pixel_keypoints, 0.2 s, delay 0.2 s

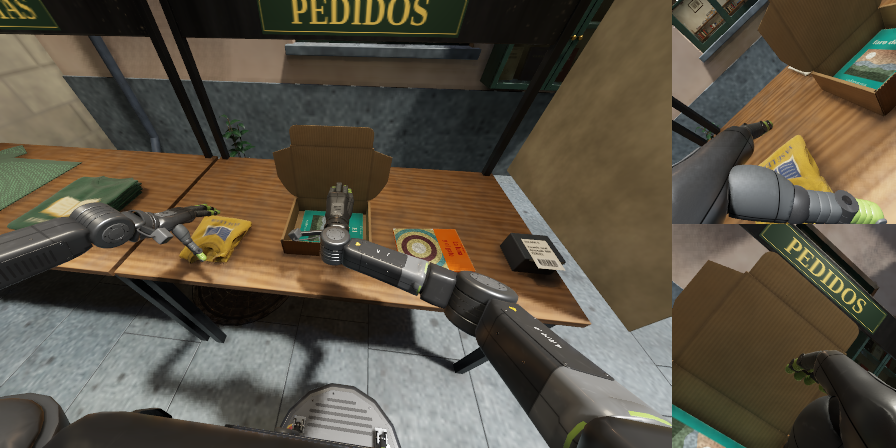R -2 -53 720, 5 1 100, 6 -100 0, 96, tips 15 -14 122, 21 108 123, 4 109 124, -12 109 120, -27 101 104. L -390 39 639, 4 59 80, -28 78 -56, 96, tips 80 10 105, 25 -136 106, 4 -143 111, -22 -144 99, -36 -119 90. Base. Camera 1463, 0 -70 -72

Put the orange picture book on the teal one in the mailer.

R531458501526503482526451513t501500500i500500500m500500500r500499500l499503498 L337479500351543504374498496t500500500i500498498m500500500r500499498l500500500
